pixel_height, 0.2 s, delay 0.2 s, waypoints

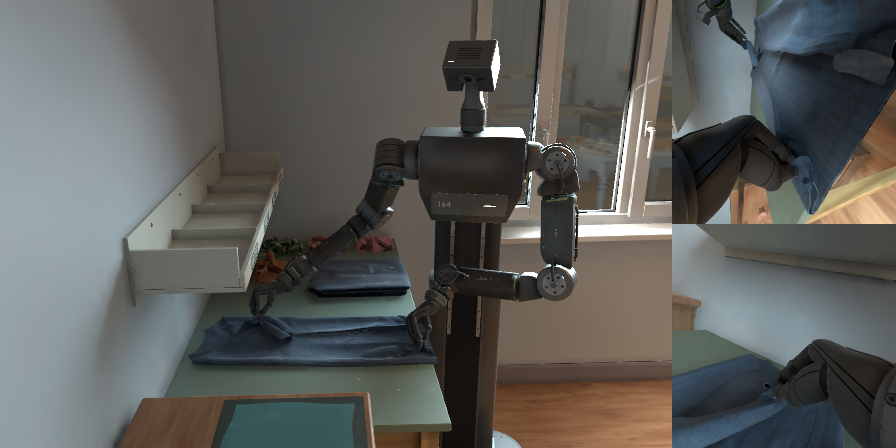R -249 793 1590, -28 79 -55, -90 -41 -14, 0, tips 12 33 105, 18 42 105, 7 43 105, -10 38 102, -23 40 92. L 213 830 1470, 1 79 -62, 100 -2 -1, 0, tips 14 -28 104, 18 -40 105, 4 -39 106, -11 -38 102, -23 -40 92. Base. Camera 867, -1 31 95, 100 2 0

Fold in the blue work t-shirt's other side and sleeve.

R258321042499496488501t505535480i497478489m498490494r500500500l500501500 L419346020491500500500t504467483i497519490m501511493r500499500l500499500 B501500500
